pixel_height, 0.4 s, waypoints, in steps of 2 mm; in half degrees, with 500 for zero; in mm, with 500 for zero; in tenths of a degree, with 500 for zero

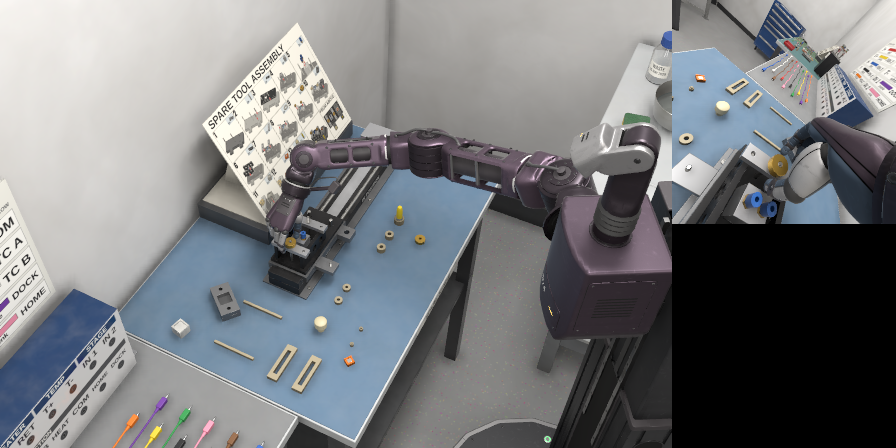R -125 1411 1181, 0 100 0, -54 0 -84, 22, tips 13 15 104, 13 64 105, 5 37 62, -8 34 56, -17 33 50. Base. Camera 2391, -1 75 66, 100 2 0

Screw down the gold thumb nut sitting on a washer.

R289241490500500500483t500512500i500488500m499500500r500501500l500500500 B500500500
